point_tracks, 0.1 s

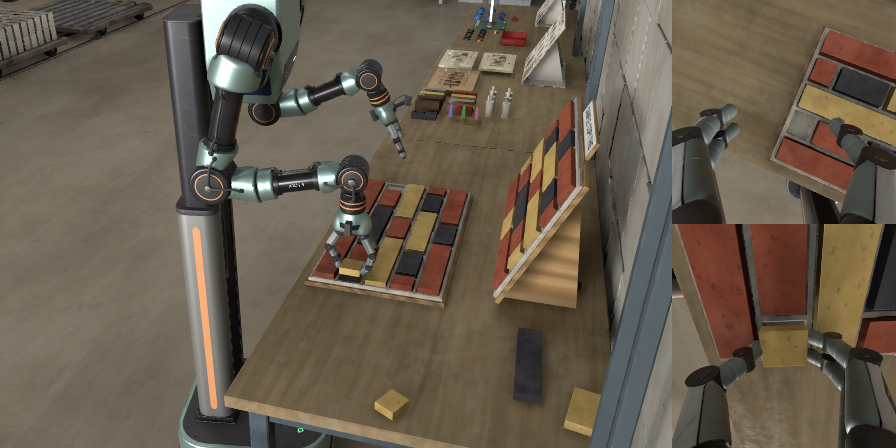R 37 97 1661, -1 88 48, 96 14 -24, 44, tips 0 -30 145, 12 31 146, -12 30 146. L 187 -235 2065, 40 75 53, 7 55 -83, 102, tips 0 60 146, 12 -59 147, -12 -59 147. Base. Camera 1791, 0 -88 -48
0: (351.8, 219.4, 1.604)
1: (337.9, 261.9, 1.669)
2: (363.9, 266.0, 1.654)
3: (0.000, -0.030, 0.145)
4: (0.012, 0.031, 0.146)
5: (-0.012, 0.030, 0.146)
10: (383.8, 108.9, 2.002)
11: (401.7, 152.6, 2.014)
12: (395.8, 133.8, 2.116)
13: (0.000, 0.060, 0.146)
14: (0.012, -0.059, 0.147)
15: (-0.012, -0.059, 0.147)
base: (0.000, 0.000, 0.000)

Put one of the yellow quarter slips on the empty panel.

0: (352.0, 220.3, 1.603)
1: (341.1, 263.2, 1.667)
2: (361.0, 266.4, 1.655)
3: (0.000, -0.002, 0.135)
4: (0.012, 0.007, 0.140)
5: (-0.012, 0.007, 0.140)
10: (383.8, 108.8, 2.002)
11: (401.7, 152.6, 2.014)
12: (395.7, 133.8, 2.116)
13: (0.000, 0.059, 0.145)
